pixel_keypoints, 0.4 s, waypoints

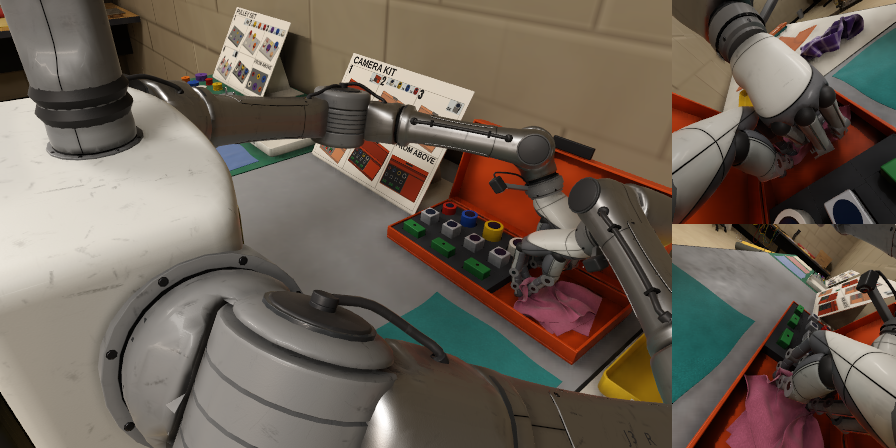R 343 118 813, 0 83 56, -60 -45 66, 0, tips 20 55 131, 28 64 136, 4 53 132, -11 46 60. L 398 88 856, 0 83 56, -59 -45 67, 0, tips 18 -48 133, 29 -59 137, 5 -38 127, -11 -47 60. Base. Camera 585, 0 -83 -56

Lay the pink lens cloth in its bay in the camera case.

R709512501698600502688590502t501517489i495483492m502495496r500499501 L730488502705562505718573500t504466480i490526488m500503498r500500500 B500500500
